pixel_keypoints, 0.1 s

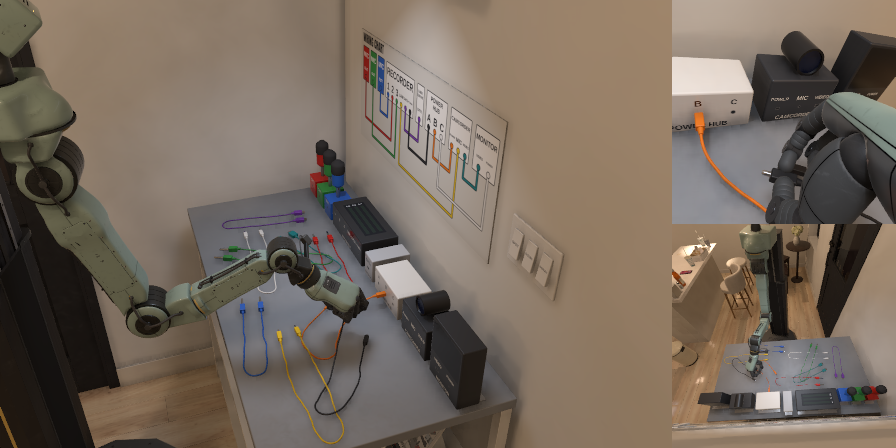R 28 228 1608, 14 65 75, 93 17 -32, 0, tips 22 42 128, 27 67 131, 8 55 76, -13 52 68. Base. Camera 1894, -1 -85 -52

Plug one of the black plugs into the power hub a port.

R503580515506619514515623511t502510496i500490494m500500500r500500500 B500500500
